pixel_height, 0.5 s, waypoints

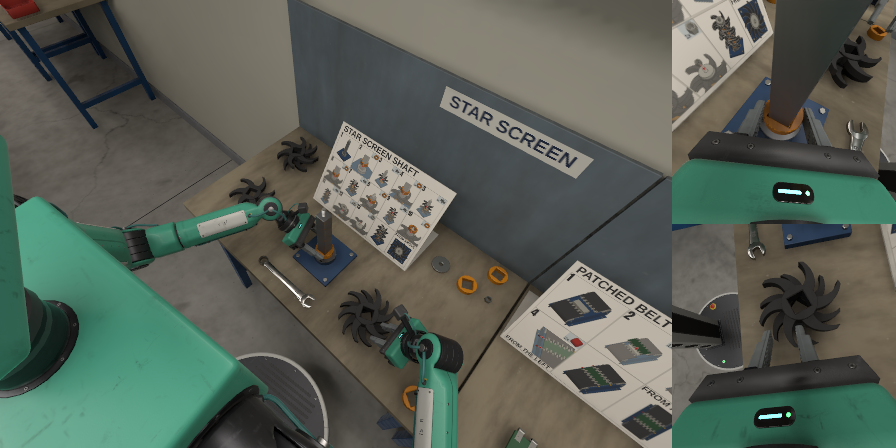R 129 865 230, -45 80 40, 66 -1 75, 34. L -26 896 502, 76 57 -31, -38 0 -93, 56. Base. Camera 956, 1 83 55, 100 -2 0

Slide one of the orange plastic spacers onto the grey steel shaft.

R379332091 L322248052499499499516 B500500500
